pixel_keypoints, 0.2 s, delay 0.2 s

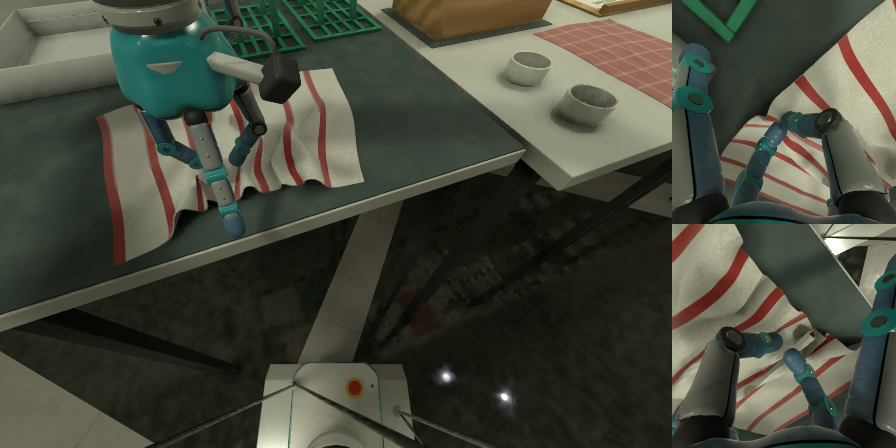R -116 -66 273, -2 53 85, -94 28 -20, 6, tips 0 -11 119, 92 0 112, 0 9 118, -94 0 111. L -171 -247 376, -1 53 85, 94 -28 19, 0, tips 0 6 120, 77 0 121, 0 -6 120, -76 0 122. Base. Head 0 56. Camera 226, 0 -56 -83

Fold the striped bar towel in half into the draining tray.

R335235561402414537381421541t500502503i503500497m500499503r497500498 L339100500390240501372244499t500480484i500500500m500529473r499500500 B500500500
